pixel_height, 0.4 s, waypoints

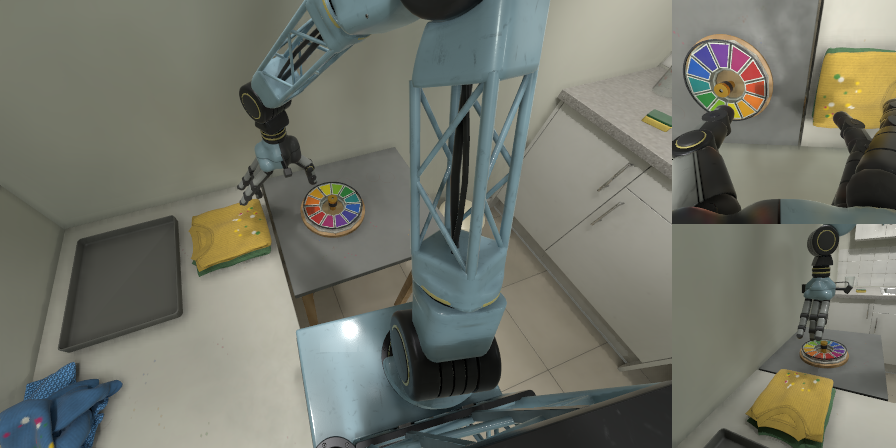R -147 625 562, 1 100 0, -94 1 -33, 139, tips 0 -81 176, 30 124 157, 0 81 178, -30 122 159. Camera 825, 0 83 56, 100 0 0

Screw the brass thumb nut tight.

R273184214500501501513t500489500i500500500m500510500r500502498
